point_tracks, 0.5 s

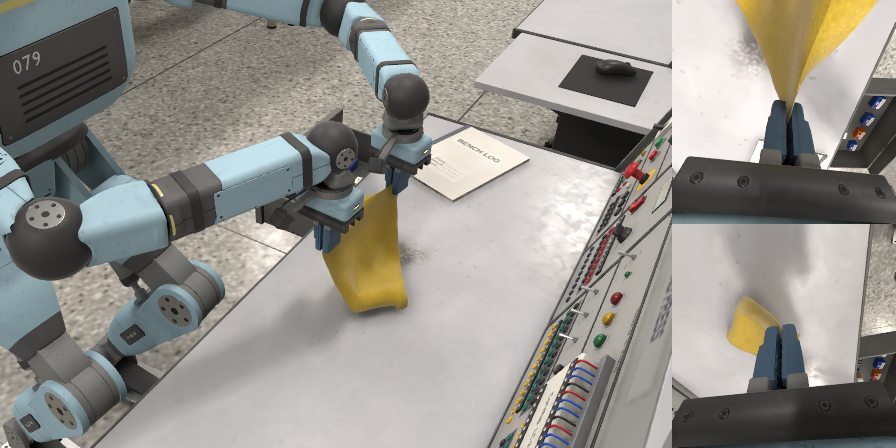R -13 26 1154, -4 79 61, -83 -37 42, 3. L 109 -72 1288, -3 79 61, -78 -40 47, 3. Camera 1021, 3 -79 -61
0: (329.4, 176.9, 1.081)
1: (333.0, 241.7, 1.149)
2: (321.2, 236.3, 1.159)
10: (402.1, 123.9, 1.215)
11: (390.9, 180.2, 1.294)
12: (401.4, 184.9, 1.283)

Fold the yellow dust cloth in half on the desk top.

0: (323.9, 117.4, 1.028)
1: (328.5, 189.0, 1.097)
2: (314.5, 183.6, 1.107)
10: (390.7, 64.5, 1.174)
11: (378.7, 126.4, 1.253)
12: (391.3, 130.6, 1.243)
